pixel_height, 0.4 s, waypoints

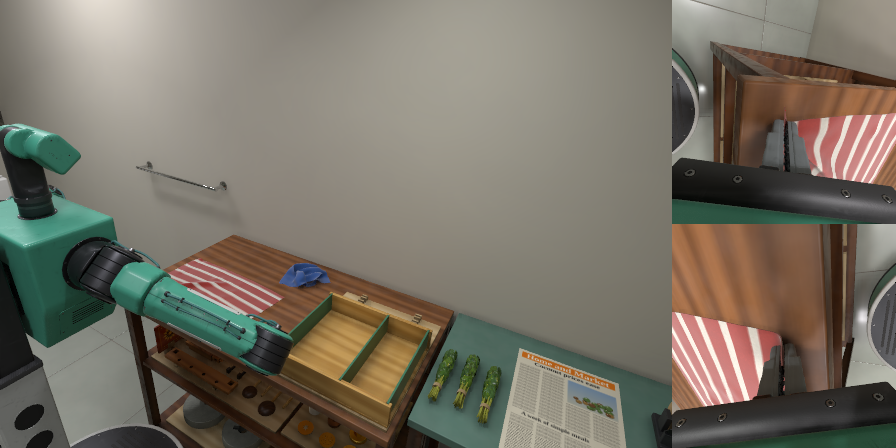R -365 894 1038, 16 88 45, -44 47 -76, 3. L -760 896 1269, 24 88 41, 44 -47 76, 3. Base. Camera 912, 2 41 91, 100 -5 0

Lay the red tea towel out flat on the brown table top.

R215333016499500501502 L129289016500500500502
